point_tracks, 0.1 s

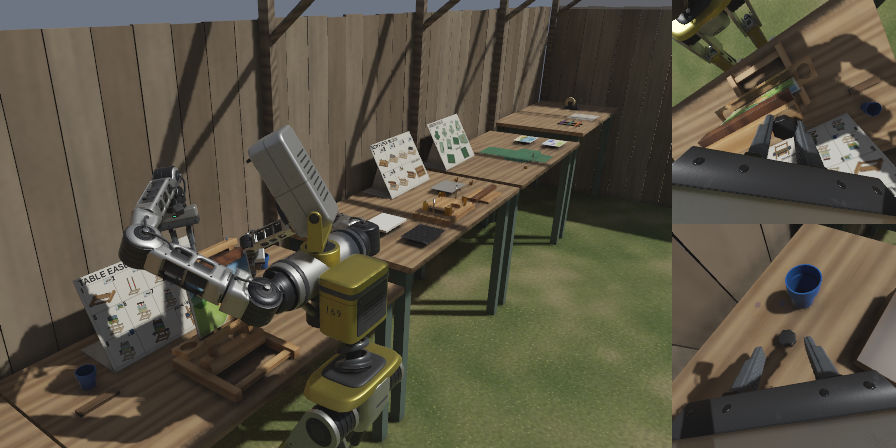R -335 170 2174, -10 47 88, 99 -6 15, 55. L -419 75 1548, 18 95 26, -97 22 -13, 29. Base. Camera 1036, 0 -93 -38
0: (248.6, 253.5, 2.068)
1: (240.1, 267.0, 2.168)
2: (259.3, 265.6, 2.179)
10: (174.3, 208.6, 1.517)
11: (176.5, 251.6, 1.545)
12: (193.9, 247.7, 1.551)
base: (0.000, 0.000, 0.000)

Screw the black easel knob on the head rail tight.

0: (248.6, 253.5, 2.069)
1: (240.1, 267.0, 2.169)
2: (259.3, 265.6, 2.179)
10: (174.4, 208.6, 1.517)
11: (173.6, 252.8, 1.537)
12: (196.7, 246.5, 1.558)
